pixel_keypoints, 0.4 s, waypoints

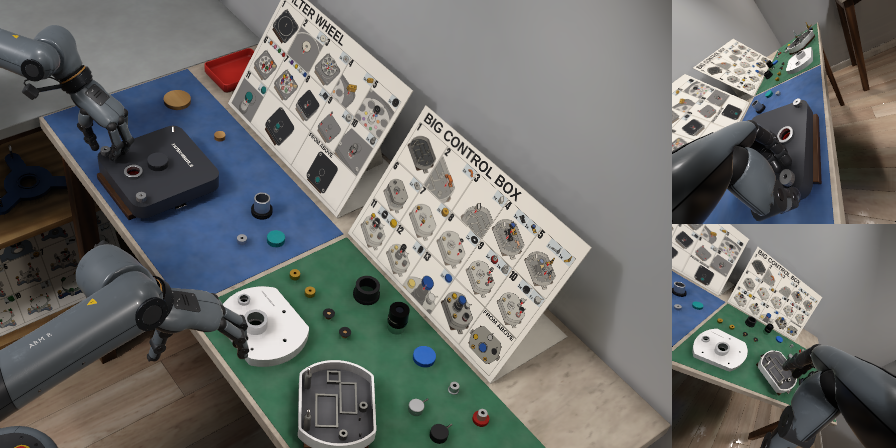R -202 172 1333, -8 70 71, 93 -20 30, 96, tips 17 -13 122, 29 106 123, 6 107 125, -18 107 121. L -461 -152 1856, -9 70 71, -92 -32 20, 29, tips 17 -24 123, 26 -69 124, 6 -70 124, -13 -40 66. Base. Camera 2180, 8 -70 -71

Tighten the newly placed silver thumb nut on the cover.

R357596500 L265315499259387493281383505t500500500i500499500m500500500r500499499 B500500500
